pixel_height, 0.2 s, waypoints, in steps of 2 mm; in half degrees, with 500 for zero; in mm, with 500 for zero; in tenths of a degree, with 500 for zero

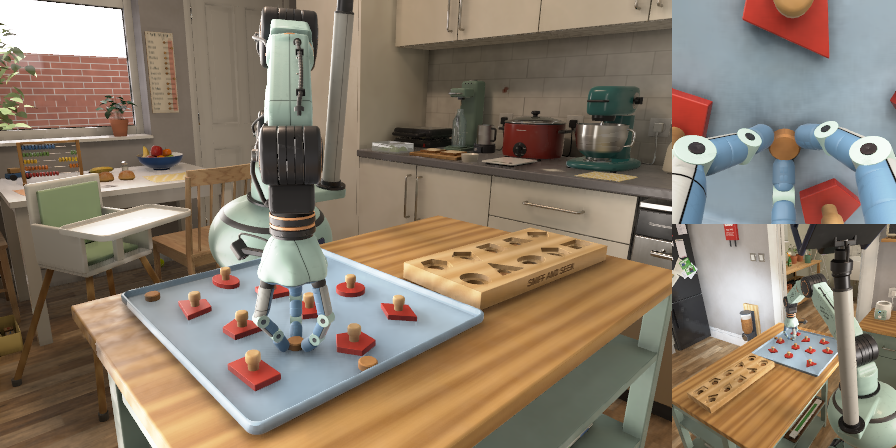R -57 324 594, 0 100 0, 84 0 54, 20, tips 0 -18 146, 16 9 146, -17 9 146. Base. Camera 1224, 0 26 97, 100 0 0

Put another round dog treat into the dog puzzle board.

R294336450500500500484t500509496i490493495m511494494
